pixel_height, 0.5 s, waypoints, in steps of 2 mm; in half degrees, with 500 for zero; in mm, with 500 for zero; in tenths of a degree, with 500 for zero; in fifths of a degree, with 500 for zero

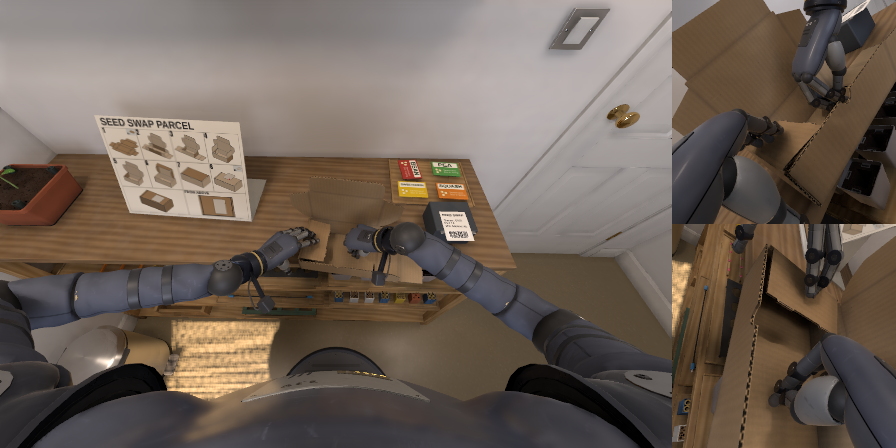R 60 633 322, 3 99 12, -88 -3 48, 0, tips 13 53 121, 20 41 121, 6 54 124, -13 51 122, -28 53 110. L -96 598 300, 30 90 31, -64 43 -64, 96, tips 15 12 123, 21 -106 124, 4 -105 125, -13 -107 122, -28 -104 102. Base. Head 0 56. Camera 1468, 0 83 56, 100 0 0

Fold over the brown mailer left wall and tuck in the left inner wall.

R356255413499500499500t507529481i499489494m499486495r500500500l500500500 L299253433500531500499t500500500i500500500m501504501r500500500l500500500 B500500500
